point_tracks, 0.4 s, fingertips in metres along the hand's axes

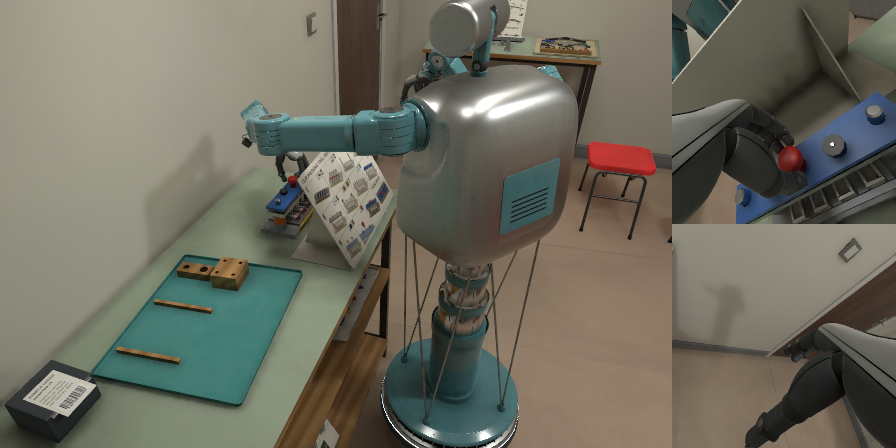R 267 -405 1734, 3 82 57, -50 -48 72, 96, tips 15 -12 123, 21 106 124, 4 106 125. L -134 -141 1565, 3 83 56, -97 -11 21, 36, tips 16 -21 125, 24 -72 126, 6 -72 125. Base. Camera 898, -3 -82 -57
0: (414.9, 70.5, 1.666)
1: (423.3, 110.6, 1.693)
2: (402.6, 100.1, 1.776)
3 thumb: (0.015, -0.012, 0.123)
4 index: (0.021, 0.106, 0.124)
5 middle: (0.004, 0.106, 0.125)
10: (288.6, 142.0, 1.498)
11: (283.1, 176.7, 1.571)
12: (300.4, 178.3, 1.559)
13 thumb: (0.016, -0.021, 0.125)
14 index: (0.024, -0.072, 0.126)
15 middle: (0.006, -0.072, 0.125)
base: (0.000, 0.000, 0.000)

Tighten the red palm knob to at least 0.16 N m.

0: (415.0, 70.4, 1.666)
1: (423.4, 110.6, 1.692)
2: (402.6, 100.0, 1.776)
10: (288.7, 142.0, 1.496)
11: (283.9, 180.2, 1.550)
12: (299.5, 174.6, 1.577)
13 thumb: (0.015, -0.021, 0.125)
14 index: (0.024, -0.073, 0.126)
